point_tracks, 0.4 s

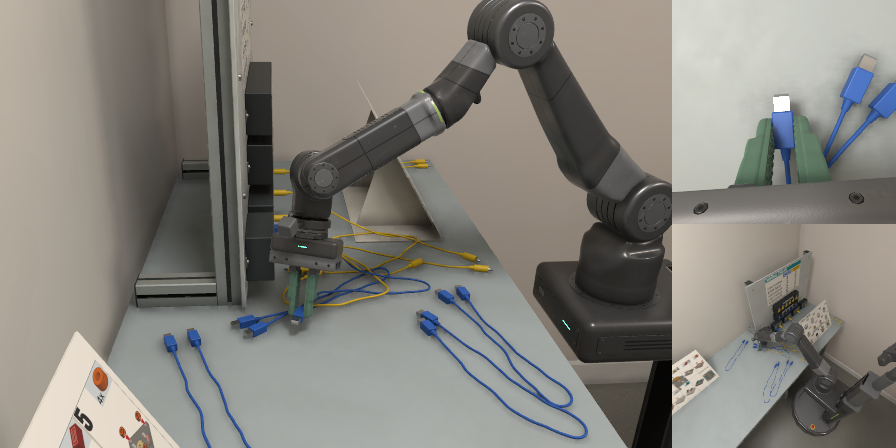R -58 140 1101, -11 99 12, -96 -13 25, 15. Base. Camera 613, 2 -92 -40
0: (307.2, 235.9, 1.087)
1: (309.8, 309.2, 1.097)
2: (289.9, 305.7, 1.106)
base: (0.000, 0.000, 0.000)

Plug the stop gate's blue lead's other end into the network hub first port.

0: (325.5, 167.7, 1.068)
1: (320.5, 242.0, 1.080)
2: (309.3, 239.6, 1.087)
